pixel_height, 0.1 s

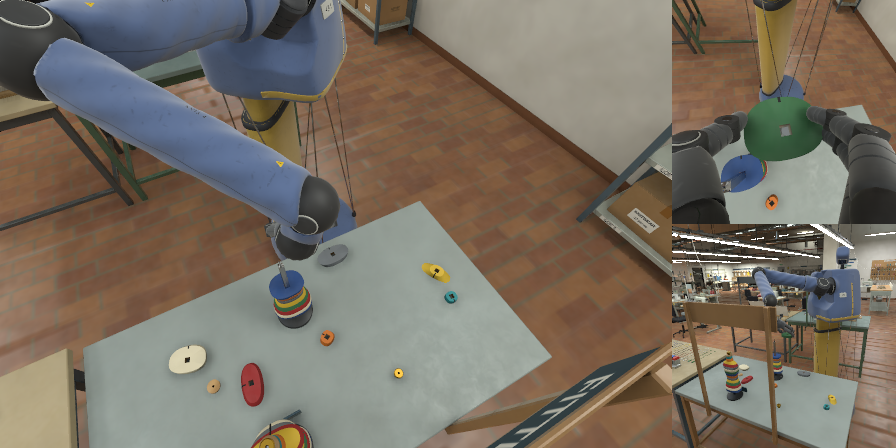R -95 683 490, -8 73 68, 97 -9 21, 86, tips 0 -59 176, 15 39 177, -15 61 178. Base. Camera 1076, -1 82 57, 100 1 0

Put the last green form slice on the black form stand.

R294228397500500500485t500515499i500500500m500477499 B500500500
